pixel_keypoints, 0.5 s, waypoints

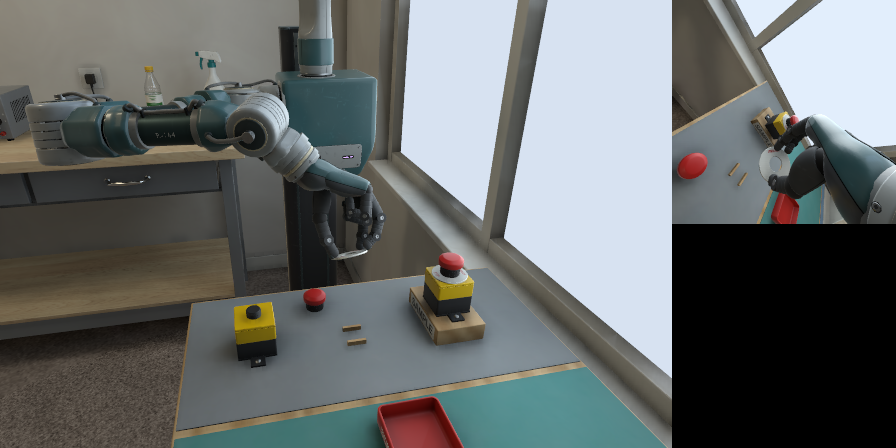R 25 30 664, 20 97 12, 92 -23 32, 36, tips 14 15 124, 26 63 127, 6 68 123, -10 42 56, -22 42 51. Base. Camera 465, 0 -90 -44

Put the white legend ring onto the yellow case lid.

R425465418418580481444584442t502511498i497488496m500500500r500500500l500500500 B500500500
